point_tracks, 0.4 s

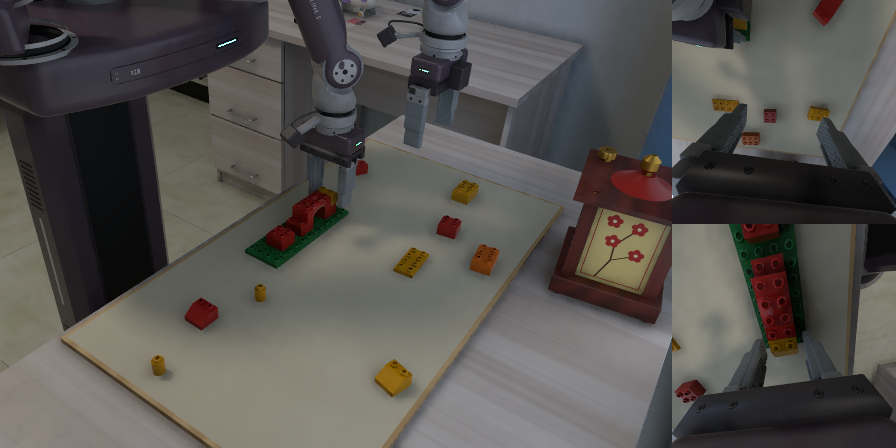R -10 -53 1020, -5 82 57, -82 -36 45, 49. L 150 -154 969, -6 82 57, 58 -44 69, 94. Base. Camera 583, 5 -82 -57
0: (332.4, 126.3, 0.952)
1: (345.8, 198.4, 1.004)
2: (312.6, 184.6, 1.035)
10: (439.9, 53.0, 0.901)
11: (444.7, 115.4, 1.008)
12: (410.8, 138.6, 0.929)
base: (0.000, 0.000, 0.000)

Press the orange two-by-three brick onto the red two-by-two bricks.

0: (332.0, 122.4, 0.948)
1: (345.4, 194.9, 1.001)
2: (312.1, 181.2, 1.032)
10: (439.3, 52.7, 0.900)
11: (444.2, 115.1, 1.007)
12: (410.2, 138.4, 0.929)
